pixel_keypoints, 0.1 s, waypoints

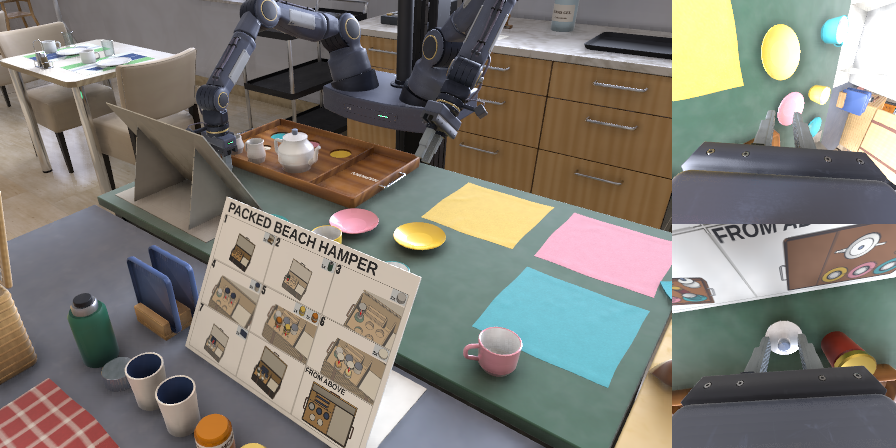R -333 -155 1617, 3 86 51, -72 -33 61, 39. L 216 -169 1339, -44 90 2, -58 -27 -77, 25. Base. Camera 711, -3 -86 -51

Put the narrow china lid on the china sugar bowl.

R382364500393424502383417499 L608331500582391500590401500 B500500500
